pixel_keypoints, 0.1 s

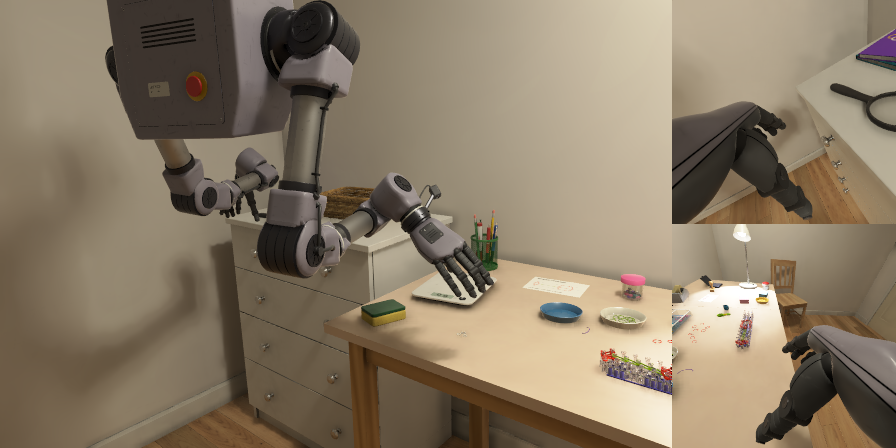R 264 104 1080, 50 79 35, 35 18 -92, 96, tips 15 -12 123, 26 106 124, 5 106 125, -16 106 121, -40 102 103. L -297 -30 1755, 13 92 38, 72 18 -67, 96, tips 15 12 123, 26 -105 124, 5 -106 125, -16 -106 122, -40 -102 103. Base. Camera 537, -6 -97 -23

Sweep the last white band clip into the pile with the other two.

done
